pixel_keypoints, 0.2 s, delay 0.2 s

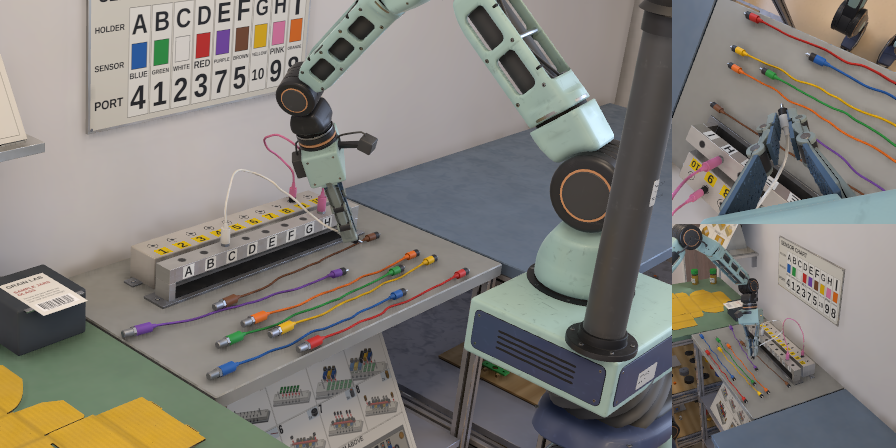R 19 6 1921, 26 78 57, 3 58 -81, 13. Base. Camera 855, 9 -92 -39

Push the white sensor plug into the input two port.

R473389455473473457470484462 B500500500
